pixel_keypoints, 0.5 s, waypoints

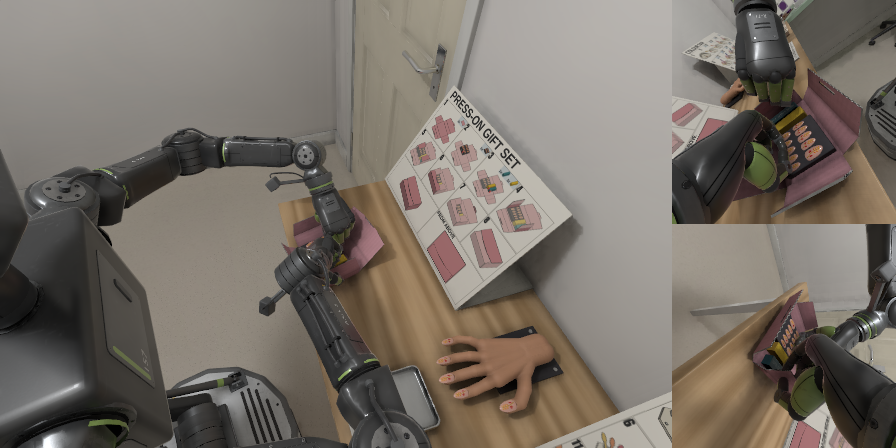R 4 107 833, 59 42 69, -39 -61 69, 0, tips 17 35 106, 20 48 107, 7 45 63, -10 42 57, -22 41 51. L -9 52 912, 8 71 70, -46 -60 65, 0, tips 17 -41 105, 19 -51 107, 7 -45 63, -10 -43 56, -22 -42 51. Base. Camera 1548, -2 -64 -77

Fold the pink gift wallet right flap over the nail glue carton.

R469556458502577486493560488t499488500i498517501m500500502r500500502l500499502 L491482513492532511496540511t504478484i505520484m500500500r500500500l500500500 B500500500
